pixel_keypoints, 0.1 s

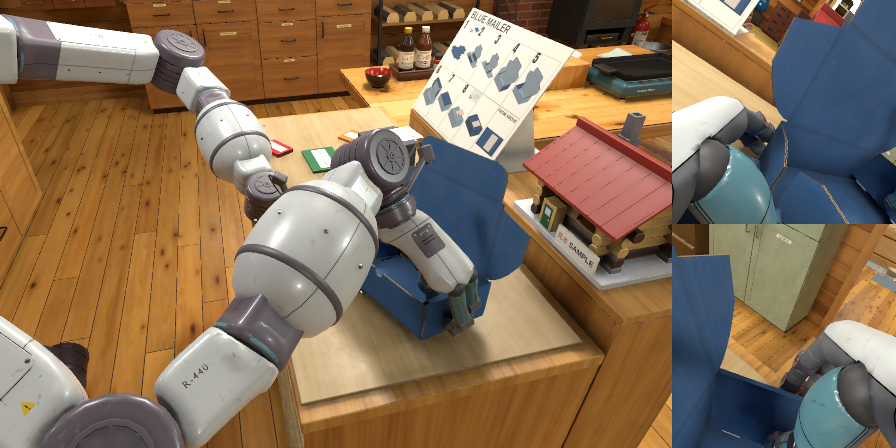R 165 123 741, 17 69 70, 56 52 -65, 30, tips 21 35 153, 30 85 155, 5 85 155. L 72 65 905, 51 75 -43, -84 31 -44, 119, tips 21 22 147, 30 -137 149, 6 -139 150. Base. Camera 1388, -1 -82 -57

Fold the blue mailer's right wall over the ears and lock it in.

R602563503594614506614644513t501500500i500497500m500495499 L505480497507570499565533495t500500500i502505502m500499499 B500500500
